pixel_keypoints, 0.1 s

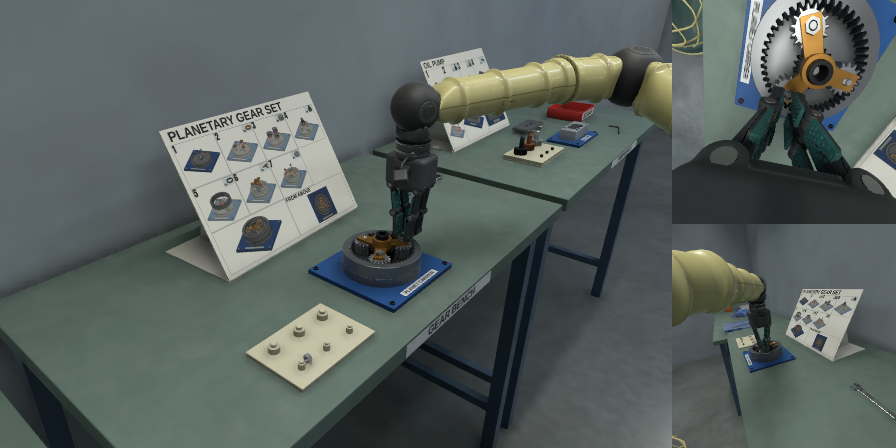R 138 5 1001, 0 90 45, -77 -28 57, 12. Base. Camera 530, 0 -90 -44

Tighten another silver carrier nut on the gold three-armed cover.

R577417495576508496570502494 B500500500
